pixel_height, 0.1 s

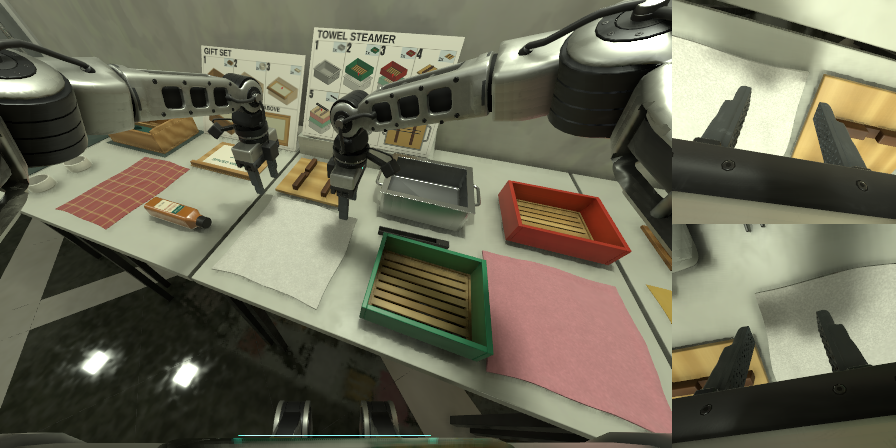R 29 370 385, 0 100 0, -33 0 -94, 60. L -180 367 470, 0 100 0, 33 0 94, 60. Base. Head 0 49. Camera 451, 0 75 66, 100 0 0

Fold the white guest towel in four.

R347203081500500500495 L266180084500500500495
